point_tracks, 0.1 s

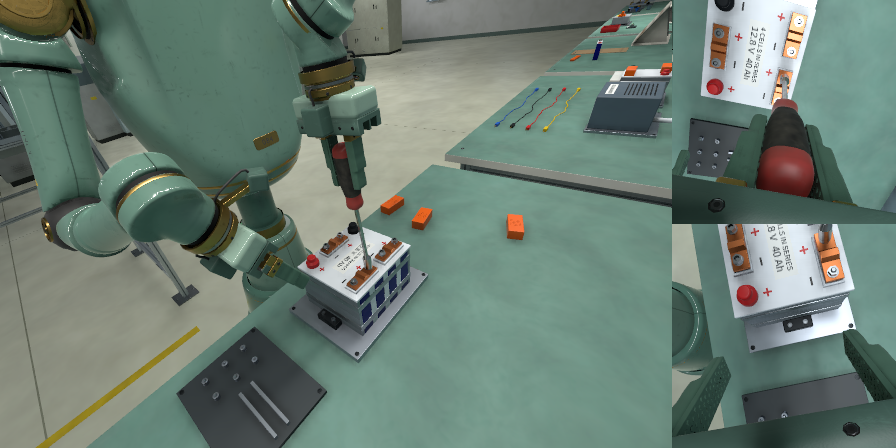R -90 66 468, 47 45 76, 72 30 -62, 94. L 19 -68 445, 21 83 52, 73 22 -65, 30. Base. Camera 504, -15 -81 -57
0: (219.0, 233.0, 0.377)
1: (257.2, 252.2, 0.503)
2: (301.7, 280.4, 0.432)
10: (329.9, 91.9, 0.382)
11: (360.8, 179.2, 0.428)
12: (335.5, 175.3, 0.461)
base: (0.000, 0.000, 0.000)

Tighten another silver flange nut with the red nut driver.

0: (219.2, 232.9, 0.377)
1: (257.4, 252.2, 0.503)
2: (301.8, 280.4, 0.432)
10: (330.2, 91.8, 0.385)
11: (352.7, 181.1, 0.429)
12: (343.1, 172.9, 0.463)
